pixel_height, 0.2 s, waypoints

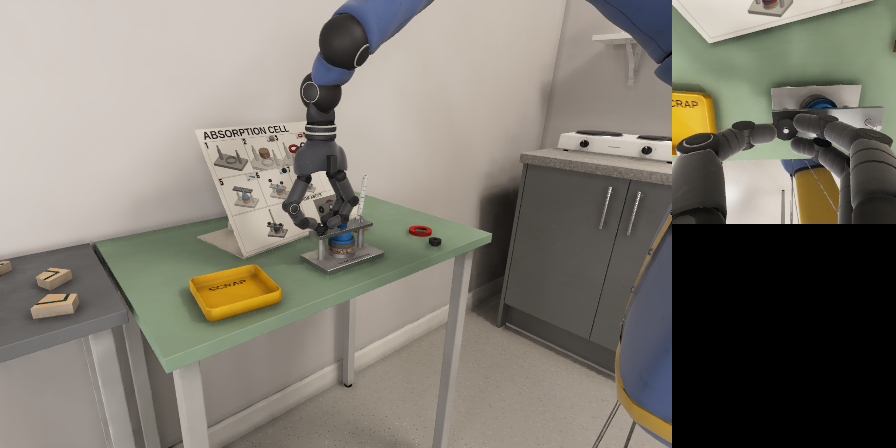R -29 273 772, 0 100 0, 84 0 54, 18, tips 0 -20 158, 15 20 160, -15 19 160. Base. Camera 359, 0 33 94, 100 -1 0

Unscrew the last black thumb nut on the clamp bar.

R320225086500446500485t500520487i500480489m500482489 B500500500
